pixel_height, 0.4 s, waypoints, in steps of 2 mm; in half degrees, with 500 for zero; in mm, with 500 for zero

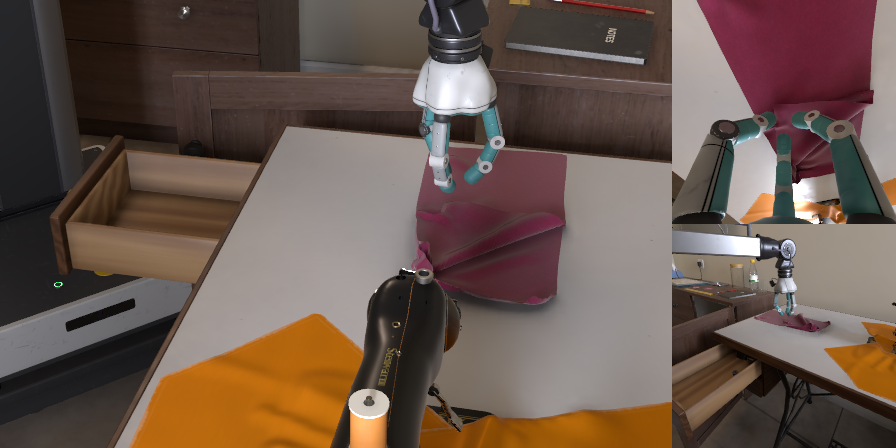R 139 643 1104, 5 100 -6, 54 -7 -84, 22, tips 0 -19 147, 16 10 147, -17 10 147. Camera 1458, 0 54 84, 100 0 0

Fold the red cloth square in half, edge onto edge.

R452191395500500500501t500500500i500500500m500500500
